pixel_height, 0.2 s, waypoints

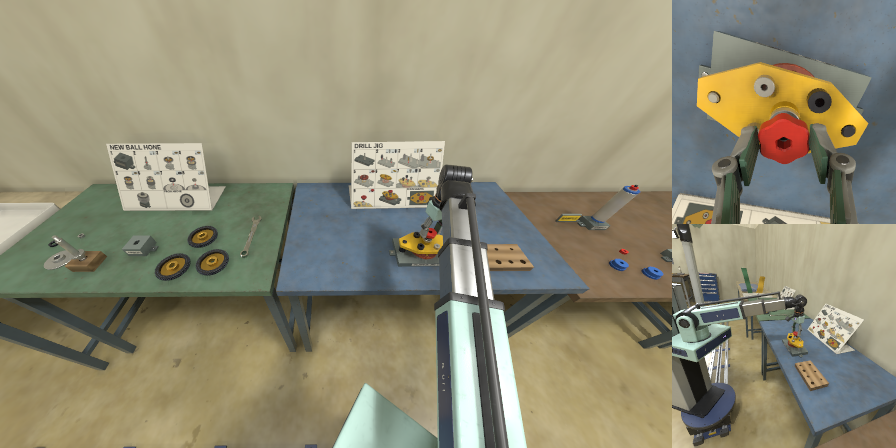R 339 589 547, 0 100 1, -95 0 -31, 46. Base. Camera 716, 0 71 70, 100 0 0

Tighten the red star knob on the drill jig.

R430231128500504500490 B500500500
